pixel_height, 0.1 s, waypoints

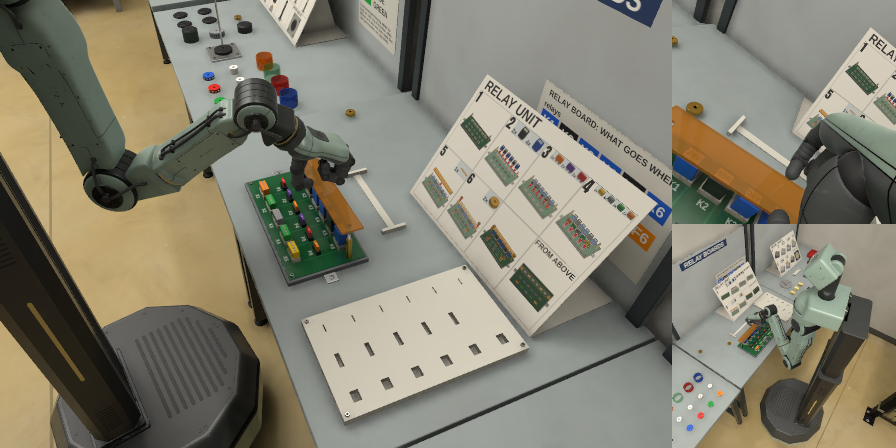R -30 694 813, -1 100 1, 93 0 38, 23, tips 22 27 129, 22 84 131, 8 54 75, -13 51 67. Base. Camera 784, 0 71 71, 100 1 0

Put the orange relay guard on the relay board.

R322186084504499501484t500514495i503485493m500499501r500499500 B500500500
